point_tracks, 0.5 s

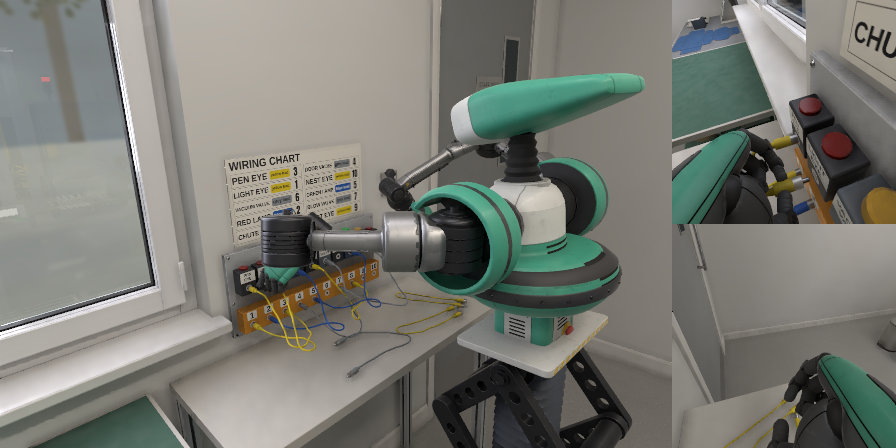R 255 18 1329, -2 68 74, 99 -7 9, 10, tips 17 29 106, 17 65 108, 6 43 74, -10 40 66, -21 39 59. L -174 178 1152, -19 76 62, 73 -30 61, 2, tips 17 -34 106, 20 -57 108, 7 -45 63, -10 -43 56, -22 -42 51. Base. Camera 666, -5 -96 -27
0: (421.5, 201.9, 1.241)
1: (410.4, 229.1, 1.328)
2: (419.8, 228.4, 1.331)
3: (0.017, 0.029, 0.106)
4: (0.017, 0.065, 0.108)
5: (0.006, 0.043, 0.074)
6: (-0.010, 0.040, 0.066)
7: (-0.021, 0.039, 0.059)
10: (276.8, 256.7, 1.078)
11: (275.4, 286.1, 1.159)
12: (268.8, 289.3, 1.145)
13: (0.017, -0.034, 0.106)
14: (0.020, -0.057, 0.108)
15: (0.007, -0.045, 0.063)
16: (-0.010, -0.043, 0.056)
17: (-0.022, -0.042, 0.051)
base: (0.000, 0.000, 0.000)

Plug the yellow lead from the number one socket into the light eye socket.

3: (0.017, 0.029, 0.107)
4: (0.017, 0.066, 0.108)
5: (0.006, 0.044, 0.074)
7: (-0.021, 0.040, 0.059)
10: (275.7, 255.7, 1.083)
11: (274.0, 285.6, 1.162)
12: (268.1, 288.5, 1.150)
13: (0.018, -0.042, 0.102)
14: (0.020, -0.047, 0.103)
16: (-0.010, -0.043, 0.055)
17: (-0.021, -0.042, 0.051)
